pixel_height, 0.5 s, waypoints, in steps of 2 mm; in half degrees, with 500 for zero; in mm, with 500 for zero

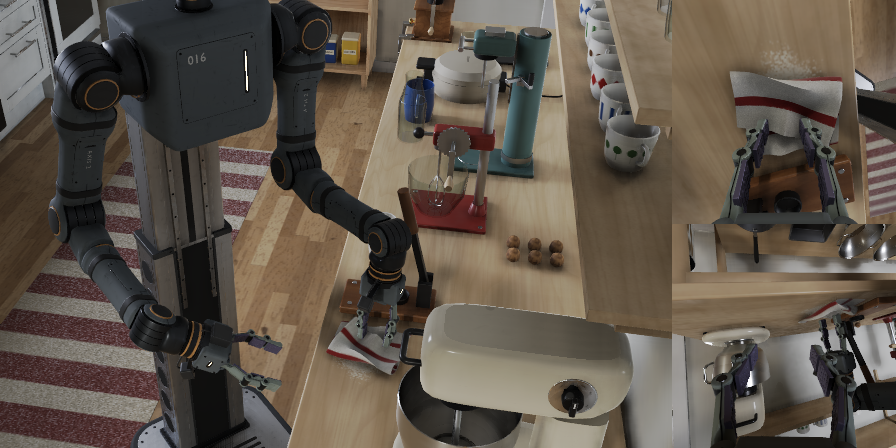R -100 1073 1087, 87 48 11, -3 -18 98, 70. L 95 1141 1250, -8 100 -5, -91 -5 41, 42. Camera 2078, 1 57 82, 100 -1 0

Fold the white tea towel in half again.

R271364503500500500500 L374335465499500499488
